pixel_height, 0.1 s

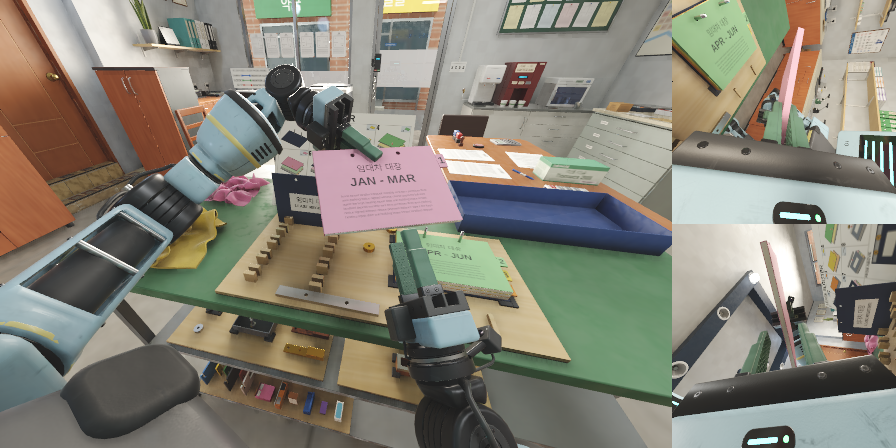R 94 203 238, -16 -50 85, -9 87 49, 40. L 61 124 373, 73 39 -56, 10 -87 -48, 8. Base. Head 32 35. Camera 378, 0 57 82, 100 0 0

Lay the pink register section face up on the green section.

R399229186499499501500 L371156254500500500492
